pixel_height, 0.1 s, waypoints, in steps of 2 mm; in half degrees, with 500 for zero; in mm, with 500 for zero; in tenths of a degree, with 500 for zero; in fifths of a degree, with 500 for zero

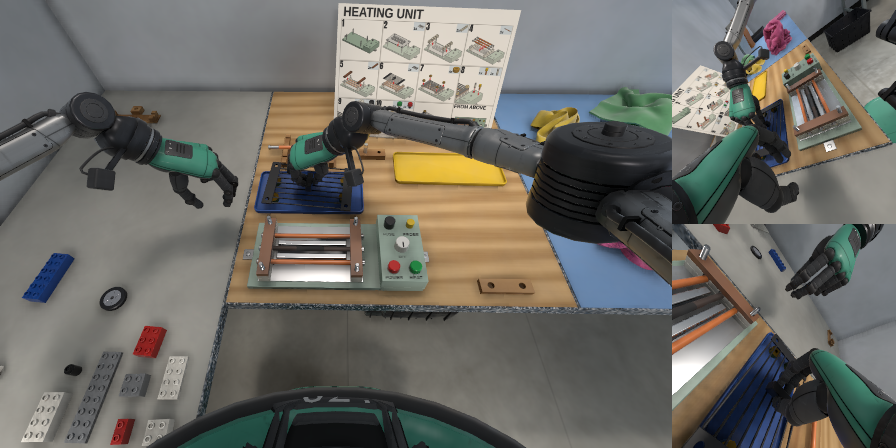R -61 515 479, -3 97 25, -100 -3 -1, 8, tips 16 35 124, 22 59 125, 5 58 125, -10 43 56, -22 42 51. L -237 456 371, 0 100 0, -97 0 -25, 36, tips 15 -21 124, 24 -72 125, 6 -72 126, -10 -40 66, -21 -39 60. Base. Head 0 52. Camera 1363, 0 82 57, 100 0 0

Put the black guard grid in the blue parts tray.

R309180421501500500492t503527489i499486495m501488494r500499500l501499502 L211199453500500500499t500500500i500500500m500500500r500500500l500500500 B500500500 E500498
